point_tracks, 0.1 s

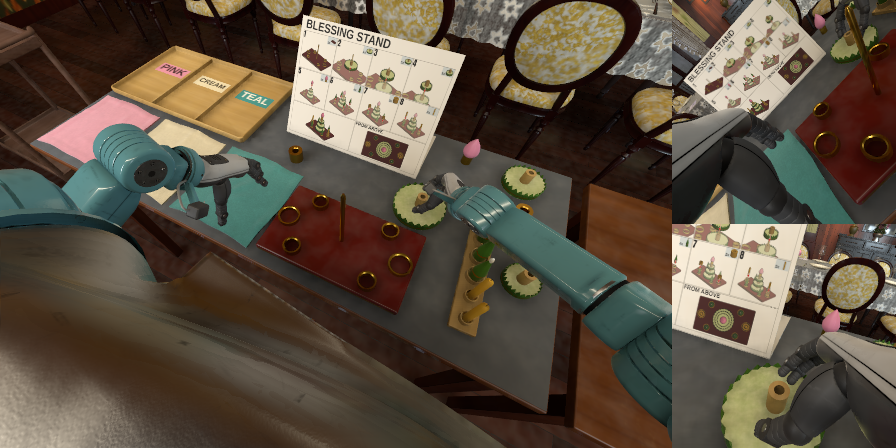R 212 -61 689, -43 23 88, 53 -72 45, 57, tips 15 11 124, 21 83 125, 4 83 125. L -188 -49 571, 0 52 85, -54 72 -44, 96, tips 15 12 123, 21 -106 124, 4 -106 125. Base. Head 32 58. Camera 604, 0 -52 -85
0: (462.5, 180.0, 0.584)
1: (415.6, 208.8, 0.672)
2: (428.1, 187.3, 0.706)
3: (0.015, 0.011, 0.124)
4: (0.021, 0.083, 0.125)
5: (0.004, 0.083, 0.125)
10: (221.5, 155.1, 0.469)
11: (221.2, 219.0, 0.545)
12: (260.6, 179.8, 0.597)
13: (0.015, 0.012, 0.123)
14: (0.021, -0.106, 0.124)
15: (0.004, -0.106, 0.125)
base: (0.000, 0.000, 0.000)
head: (0.567, 1.018)

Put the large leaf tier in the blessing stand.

0: (461.7, 181.6, 0.588)
1: (415.2, 209.9, 0.676)
2: (427.7, 188.4, 0.710)
10: (221.5, 155.2, 0.469)
11: (221.2, 219.0, 0.545)
12: (260.6, 179.8, 0.597)
